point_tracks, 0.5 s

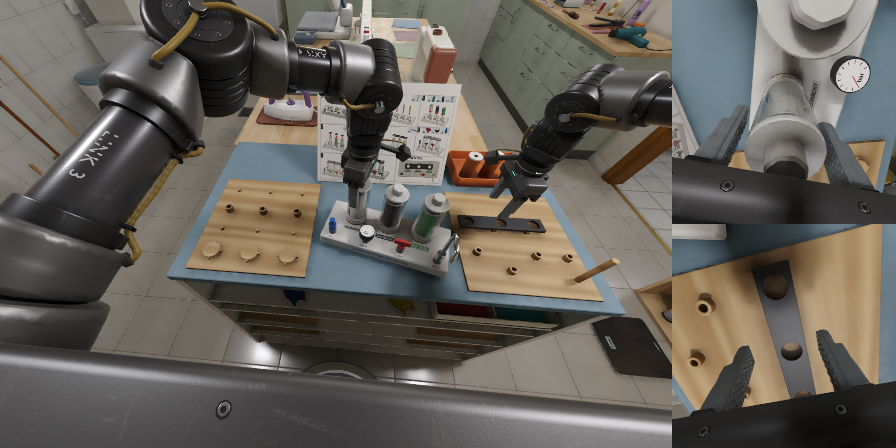R 433 -52 639, 0 59 80, 8 -80 59, 62. L 58 -80 616, 0 60 80, -40 74 -55, 68. Camera 1466, 0 -60 -80
0: (527.6, 168.2, 0.542)
1: (503.7, 215.6, 0.615)
2: (493.8, 192.2, 0.663)
10: (362.0, 152.5, 0.520)
11: (351.7, 203.6, 0.592)
12: (363.6, 180.6, 0.640)

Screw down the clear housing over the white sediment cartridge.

0: (527.6, 168.3, 0.543)
1: (503.7, 215.6, 0.615)
2: (493.8, 192.3, 0.663)
10: (362.0, 152.6, 0.520)
11: (364.8, 204.0, 0.592)
12: (351.7, 180.3, 0.641)
